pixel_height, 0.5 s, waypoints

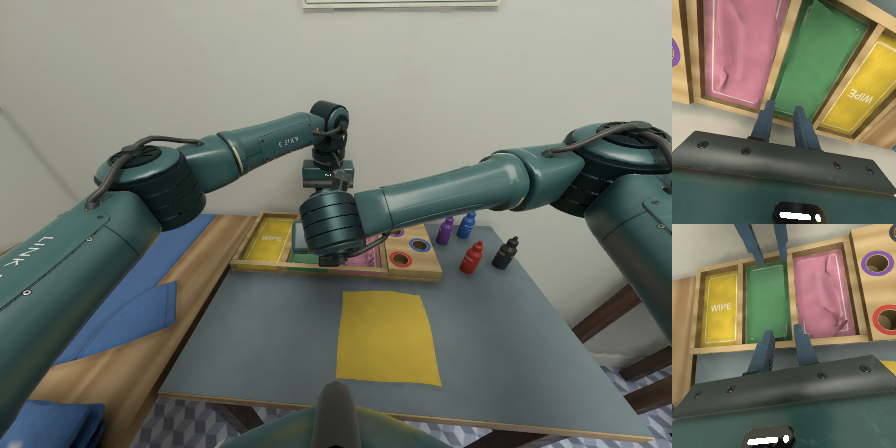R -17 305 333, -5 75 66, 100 3 4, 28. L -21 310 470, -4 100 4, -100 -4 -4, 27. Base. Head 0 37. Camera 395, 0 60 80, 100 0 0

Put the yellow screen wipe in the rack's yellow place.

R355255100501435497500 L317221096501435496500
